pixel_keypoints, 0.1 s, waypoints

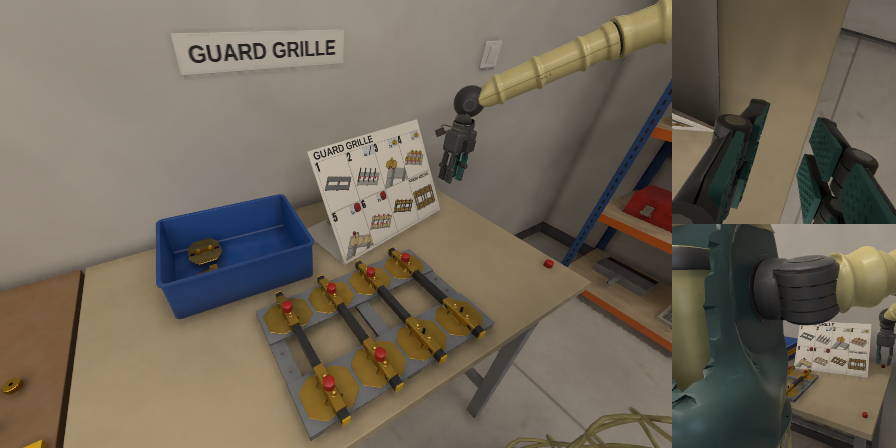R 382 -165 1019, -1 82 58, 89 -25 38, 34. Base. Camera 555, 1 -81 -58

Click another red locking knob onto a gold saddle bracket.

R617372516603426515614420517 B500500500
